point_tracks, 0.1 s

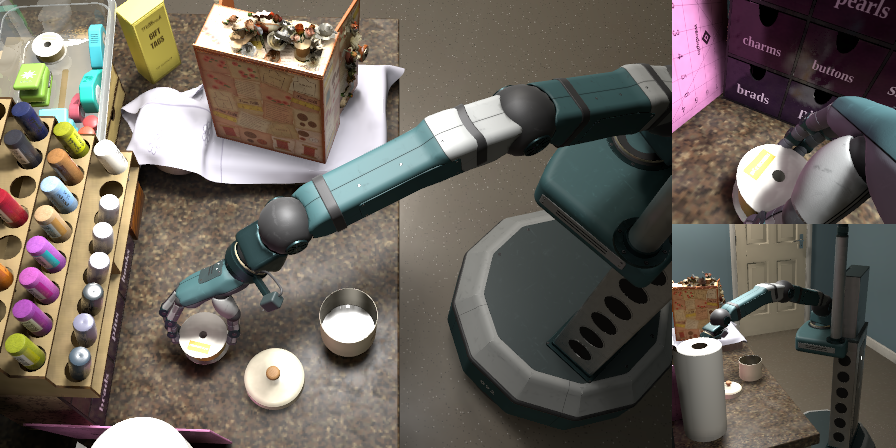R -196 165 1154, -7 79 61, -100 -9 -1, 65, tips 15 7 124, 21 87 126, 4 88 125. Camera 1157, -1 -45 -90
0: (200.6, 273.3, 1.081)
1: (231.8, 336.5, 1.155)
2: (174.2, 331.7, 1.154)
3: (0.015, 0.007, 0.124)
4: (0.021, 0.087, 0.126)
5: (0.004, 0.088, 0.125)

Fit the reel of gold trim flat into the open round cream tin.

0: (219.9, 262.0, 1.055)
1: (246.1, 326.7, 1.129)
2: (197.6, 323.4, 1.128)
3: (0.016, 0.019, 0.124)
4: (0.020, 0.079, 0.126)
5: (0.004, 0.082, 0.125)
